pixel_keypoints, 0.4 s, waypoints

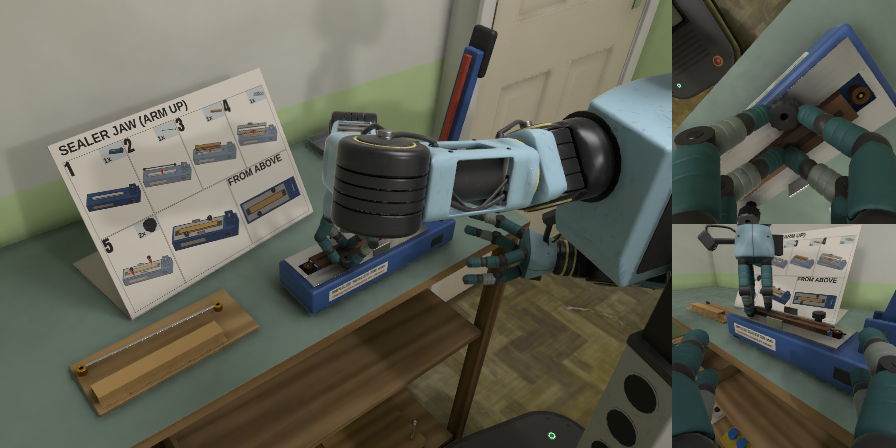R 233 37 1047, -98 -13 13, 18 -61 77, 112, tips 19 -66 131, 19 66 131, -19 66 131, -19 -66 131. L 18 43 1038, -3 79 61, -99 -9 6, 18, tips 19 17 130, 19 -17 131, -19 -5 126, -19 6 126. Base. Camera 757, 4 -79 -62

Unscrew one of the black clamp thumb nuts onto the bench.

R707545500t500500500i500500500m500500500r500500500 L507448496498539491510532503t500484494i500524488m500510494r500490495 B500500500
